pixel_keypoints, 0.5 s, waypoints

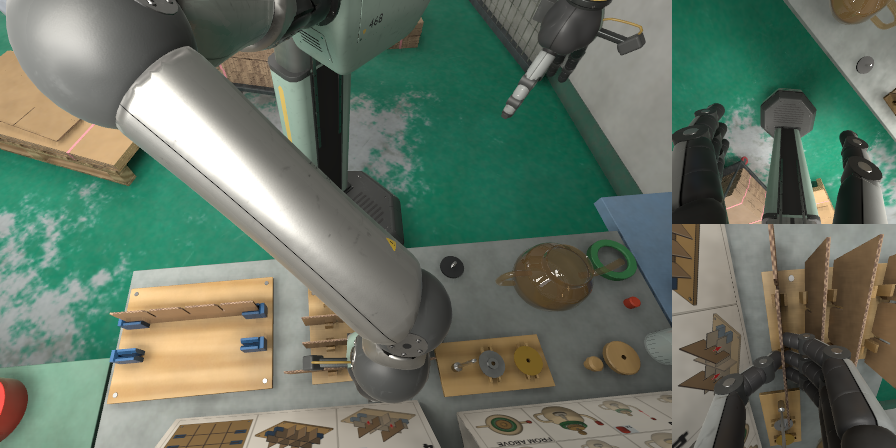R 53 228 546, 0 40 92, -9 -91 40, 0, tips 0 -9 144, 23 6 146, 0 6 147, -23 6 146. L 349 -241 593, 1 49 87, -71 62 -33, 126, tips 0 76 145, 23 -74 147, 0 -74 147, -23 -74 147. Base. Camera 673, -1 -49 -87

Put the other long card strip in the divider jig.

R540703491532717493531697493t500518491i500491496m500488495r500490495 L736193500672327500715267500 B500500500
